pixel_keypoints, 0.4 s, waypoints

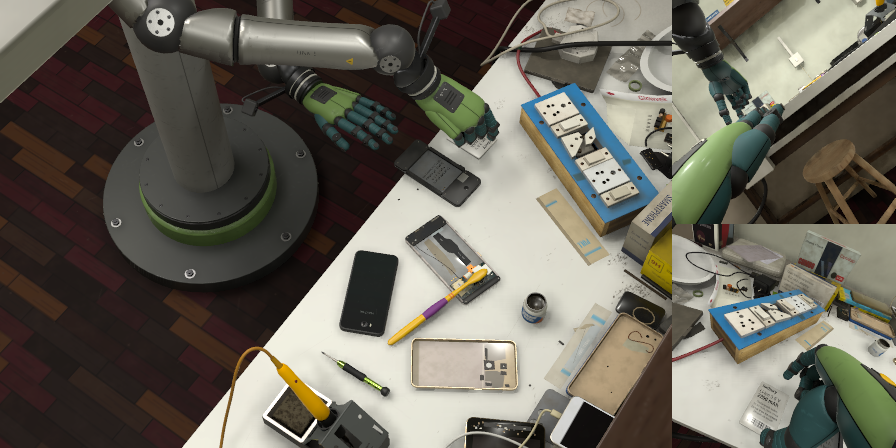R 216 -162 1613, 23 28 93, 80 49 -35, 44, tips 15 7 124, 15 87 125, 6 44 74, -10 40 66, -22 40 59. L 41 -125 1758, 54 77 33, -47 -4 88, 29, tips 55 -104 74, 27 -143 97, 4 -153 102, -18 -145 98, -40 -123 85. Camera 2104, -6 -52 -85

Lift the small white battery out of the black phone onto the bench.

R535323456531375457569395453t500499500i500500500m500500500r500500499l500500500 L485311500t500500500i500500500m500500501r500500500l500500500
